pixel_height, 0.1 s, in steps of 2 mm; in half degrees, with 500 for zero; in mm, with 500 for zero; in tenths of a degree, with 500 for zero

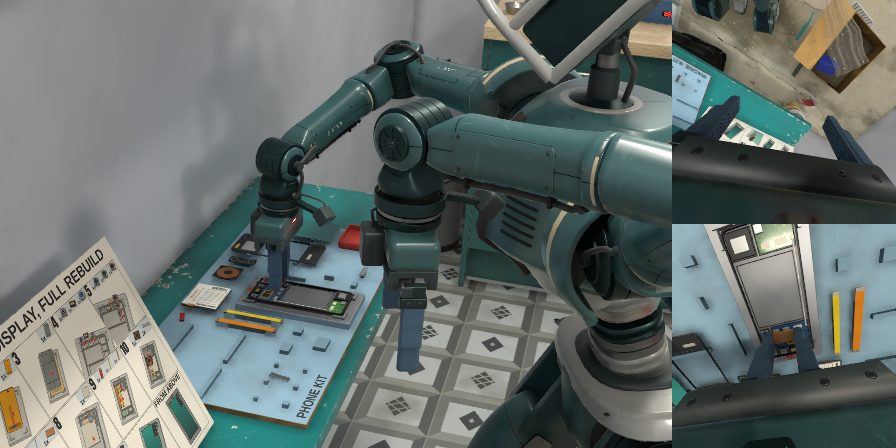R -63 788 1454, 1 100 0, -28 0 -96, 25. L 87 527 873, 0 100 0, 7 0 -100, 110. Base. Camera 1625, 2 43 90, 100 -4 0

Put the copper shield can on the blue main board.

R267281415500500501496 L399325549 B500500500
